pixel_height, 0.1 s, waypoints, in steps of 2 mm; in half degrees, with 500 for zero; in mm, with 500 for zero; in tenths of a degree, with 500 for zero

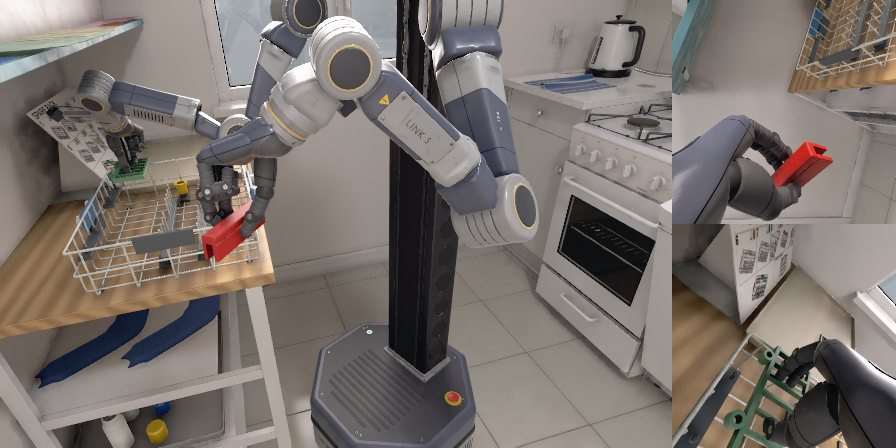R -554 368 992, 1 100 1, -27 -1 96, 42, tips 15 19 124, 24 76 125, 6 76 125, -10 42 56, -22 42 51. L -142 249 447, -23 93 -28, 92 11 -38, 15, tips 16 -30 124, 24 -59 126, 6 -61 125, -10 -43 56, -22 -41 51. Base. Camera 1328, -3 50 87, 100 6 0

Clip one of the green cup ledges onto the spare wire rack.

R128169477500497500485t502514498i499493499m500493498r500501499l500500500 L233222540500500499486t503479493i497514495m499508496r500500500l501500500 B500500500
